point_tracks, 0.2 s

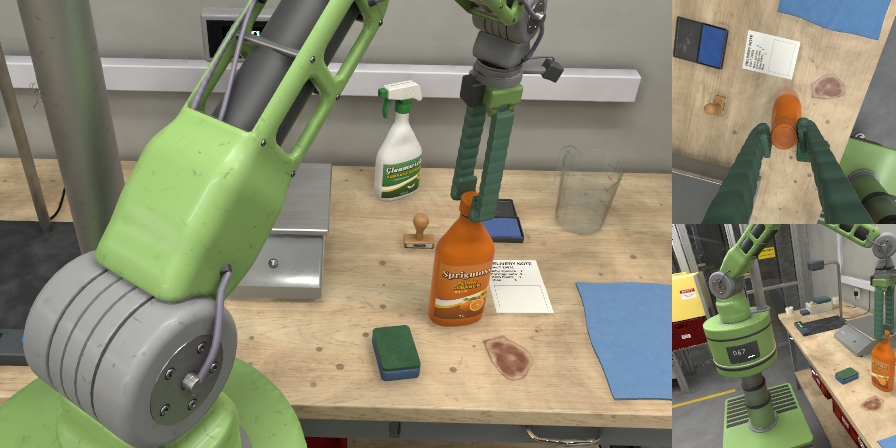R 219 -41 1185, -3 76 64, 36 61 -70, 38. Camera 950, 1 -79 -61
0: (484.3, 134.4, 1.108)
1: (463.3, 187.1, 1.205)
2: (481.2, 208.2, 1.165)

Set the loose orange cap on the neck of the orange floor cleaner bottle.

0: (481.9, 135.4, 1.113)
1: (463.5, 190.5, 1.206)
2: (478.4, 207.7, 1.171)
